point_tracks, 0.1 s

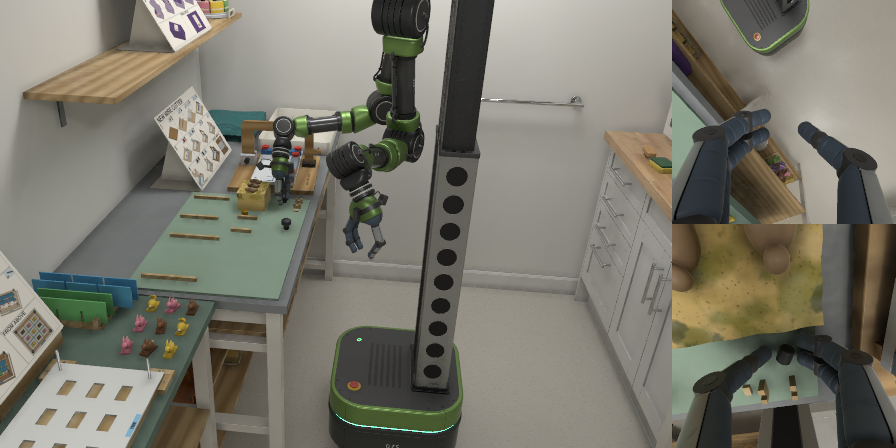R -186 -89 2174, 1 88 47, 17 -46 87, 26, tips 0 -22 145, 12 21 147, -12 21 147. L 71 64 1598, -2 85 52, 72 37 -58, 30, tips 0 24 145, 12 -23 147, -12 -23 147. Base. Camera 949, 3 -89 -46
0: (279.3, 164.9, 2.118)
1: (279.4, 200.0, 2.154)
2: (282.7, 194.3, 2.194)
3: (0.000, -0.022, 0.145)
4: (0.012, 0.021, 0.147)
5: (-0.012, 0.021, 0.147)
10: (365.1, 207.0, 1.536)
11: (370.5, 252.1, 1.583)
12: (355.7, 244.3, 1.612)
13: (0.000, 0.024, 0.145)
14: (0.012, -0.023, 0.147)
15: (-0.012, -0.023, 0.147)
base: (0.000, 0.000, 0.000)

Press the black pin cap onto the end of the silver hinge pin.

0: (279.4, 165.6, 2.119)
1: (280.0, 200.1, 2.160)
2: (282.7, 195.4, 2.192)
3: (0.000, -0.018, 0.145)
4: (0.012, 0.017, 0.147)
5: (-0.012, 0.015, 0.147)
10: (365.0, 206.9, 1.536)
11: (370.4, 252.0, 1.583)
12: (355.6, 244.2, 1.613)
13: (0.000, 0.025, 0.145)
